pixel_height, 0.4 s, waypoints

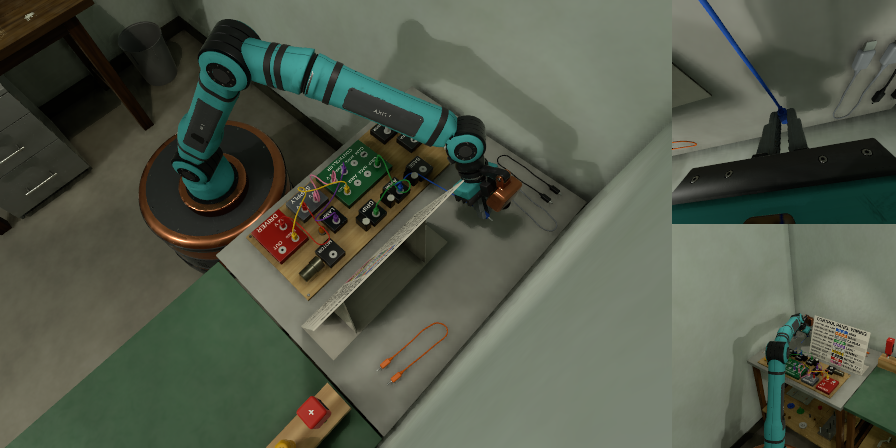R 308 970 483, 33 87 -37, 75 0 67, 11. Camera 1019, -6 90 43, 100 7 0

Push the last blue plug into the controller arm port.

R481219015500503500489
